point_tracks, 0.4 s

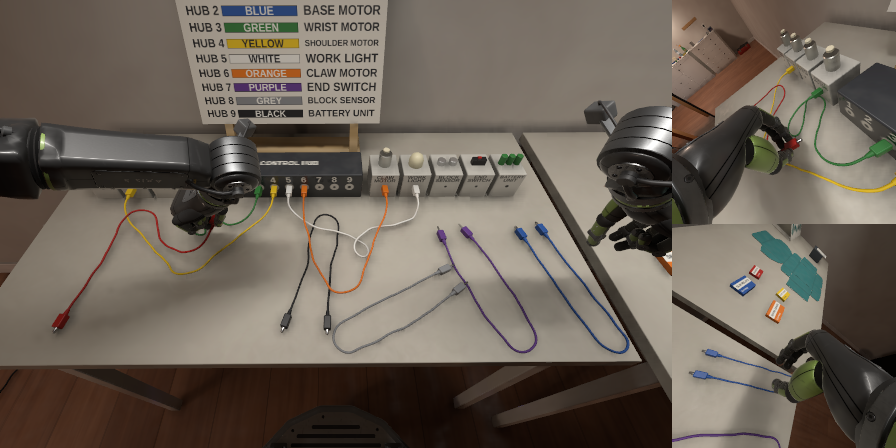R 428 24 496, 0 59 81, 100 1 0, 23, tips 15 28 125, 24 66 126, 6 65 126, -10 41 66, -21 39 60. L -240 -5 616, 1 50 86, 99 10 -7, 5, tips 16 -39 123, 23 -61 125, 6 -58 124, -10 -43 56, -22 -42 50. Base. Head 0 52. Camera 550, 0 -62 -79
0: (673.8, 185.8, 0.399)
1: (593.8, 238.1, 0.496)
2: (621.0, 238.2, 0.496)
3: (0.015, 0.028, 0.125)
4: (0.024, 0.066, 0.126)
5: (0.006, 0.065, 0.126)
6: (-0.010, 0.041, 0.066)
7: (-0.021, 0.039, 0.060)
10: (186.8, 183.0, 0.513)
11: (218.5, 221.3, 0.615)
12: (206.0, 220.0, 0.617)
13: (0.016, -0.039, 0.123)
14: (0.023, -0.061, 0.125)
15: (0.006, -0.058, 0.124)
16: (-0.010, -0.043, 0.056)
17: (-0.022, -0.042, 0.050)
base: (0.000, 0.000, 0.000)
head: (0.000, 0.906)

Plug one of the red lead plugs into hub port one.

0: (673.6, 185.8, 0.399)
1: (593.8, 238.0, 0.496)
2: (620.8, 238.2, 0.496)
4: (0.023, 0.066, 0.126)
5: (0.006, 0.065, 0.125)
10: (187.4, 182.0, 0.516)
11: (217.8, 220.3, 0.619)
12: (207.9, 219.4, 0.620)
13: (0.018, -0.061, 0.113)
14: (0.021, -0.048, 0.120)
15: (0.006, -0.047, 0.119)
16: (-0.010, -0.042, 0.056)
17: (-0.021, -0.042, 0.051)
